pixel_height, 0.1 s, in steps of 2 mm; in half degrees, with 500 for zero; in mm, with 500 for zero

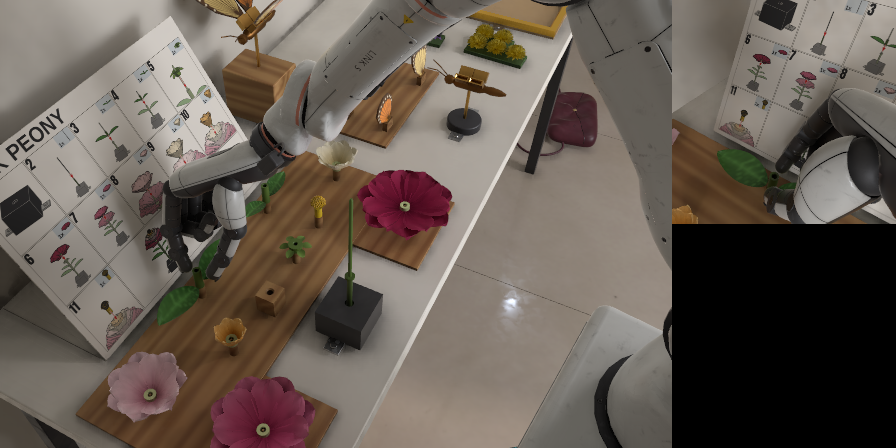R -194 732 605, -15 91 -40, -95 -2 31, 9, tips 21 45 176, 22 88 178, 9 62 104, -14 57 93, -30 55 84. Camera 1540, 0 73 68, 100 0 0

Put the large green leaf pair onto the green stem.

R198269400500500500499t500500500i500499500m500500500r500500499l500500500
